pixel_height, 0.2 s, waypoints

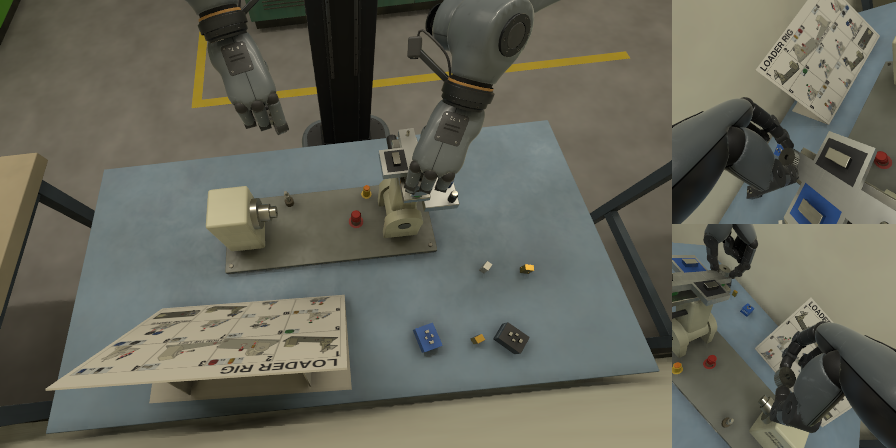R -132 431 374, 0 100 0, 35 0 -94, 10, tips 17 28 108, 25 63 109, 6 45 64, -14 43 56. L 115 474 279, 1 100 0, 41 -1 91, 9, tips 16 -28 123, 25 -63 124, 6 -44 66, -13 -41 59. Base. Camera 752, -5 92 40, 100 5 0

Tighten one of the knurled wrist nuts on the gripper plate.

R270121320500500500490t501505498i500495498m500500500r500500500 L420180278500544501491t501490497i499510497m500500498r500499499 B500500500
